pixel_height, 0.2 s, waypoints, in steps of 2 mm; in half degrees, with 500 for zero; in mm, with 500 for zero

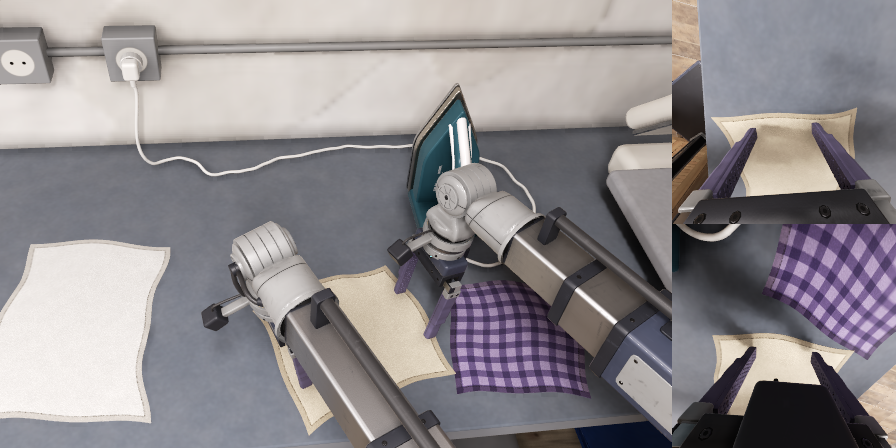R 169 838 623, -14 99 -7, 43 0 -90, 80. L -16 838 534, 14 99 7, -44 0 90, 80. Camera 1706, 4 73 69, 100 -6 0

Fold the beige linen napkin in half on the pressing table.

R415309431 L291356431500500500500
